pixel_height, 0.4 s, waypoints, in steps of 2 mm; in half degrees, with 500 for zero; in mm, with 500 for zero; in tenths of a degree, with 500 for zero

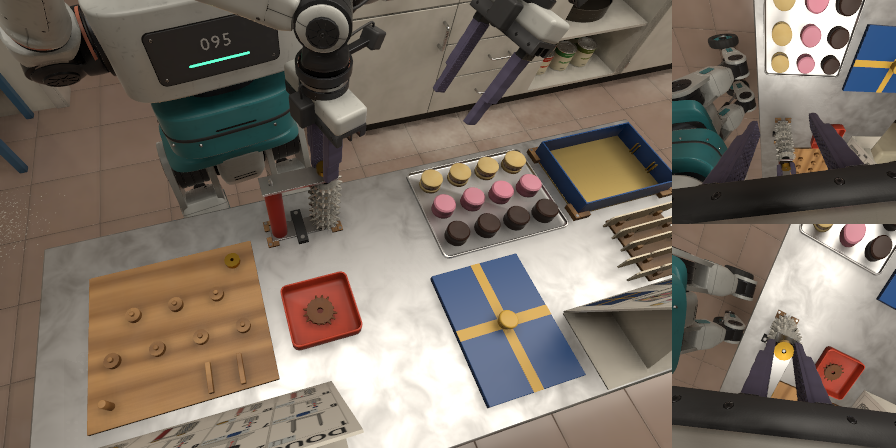R -6 519 417, 0 100 0, 56 0 -83, 26. L 208 460 510, -37 91 -20, 48 0 -88, 72. Base. Camera 1573, 2 86 51, 100 -2 0

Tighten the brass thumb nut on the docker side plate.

R324165527500498500515 L457100557 B500500500
